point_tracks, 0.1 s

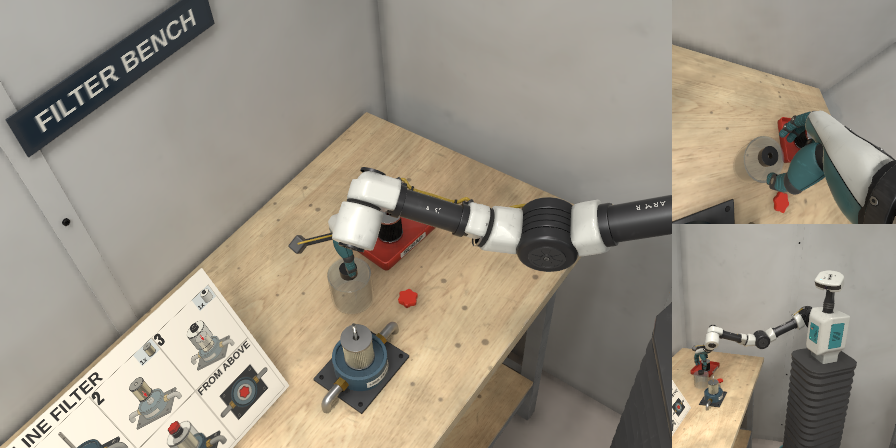R 21 63 1425, 12 66 74, -22 -71 66, 59, tips 15 10 124, 24 84 126, 6 84 125, -10 41 65, -22 39 59. Base. Camera 1254, -12 -65 -75
0: (338.4, 214.2, 1.335)
1: (350.7, 270.9, 1.398)
2: (341.2, 240.6, 1.451)
3: (0.015, 0.010, 0.124)
4: (0.024, 0.084, 0.126)
5: (0.006, 0.084, 0.125)
6: (-0.010, 0.041, 0.065)
7: (-0.022, 0.039, 0.059)
base: (0.000, 0.000, 0.000)

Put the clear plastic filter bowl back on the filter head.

0: (339.7, 219.1, 1.349)
1: (351.3, 275.0, 1.412)
2: (341.9, 244.7, 1.465)
3: (0.014, 0.009, 0.124)
4: (0.024, 0.083, 0.125)
5: (0.006, 0.085, 0.125)
6: (-0.010, 0.040, 0.066)
7: (-0.021, 0.039, 0.059)
